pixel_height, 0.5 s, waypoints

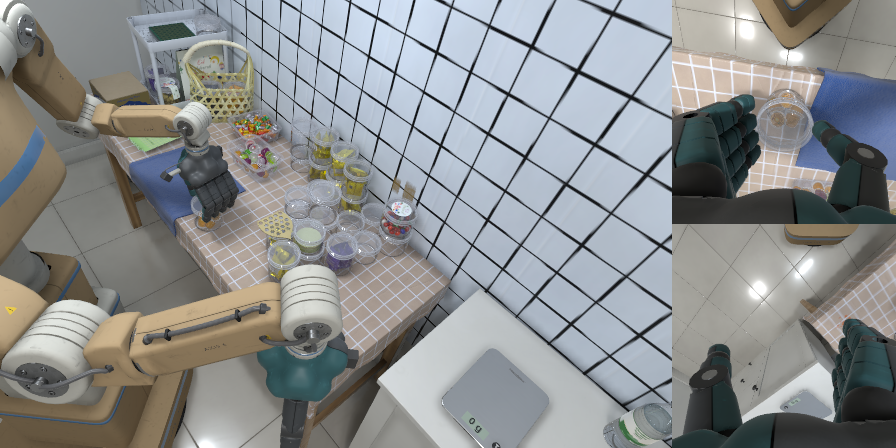R 25 693 265, 0 100 0, 6 0 100, 156, tips 0 -96 181, 43 93 184, 14 93 184, -14 93 184, -43 93 184. L -269 891 886, 3 100 -2, -77 3 63, 81, tips 0 56 180, 43 -51 184, 14 -51 184, -14 -51 184, -43 -51 184. Camera 990, 9 73 68, 99 -13 0

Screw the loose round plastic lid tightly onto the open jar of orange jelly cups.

R296390297500500500500 L206199095500512500486t500475497i500512499m500512499r500512499l500512499
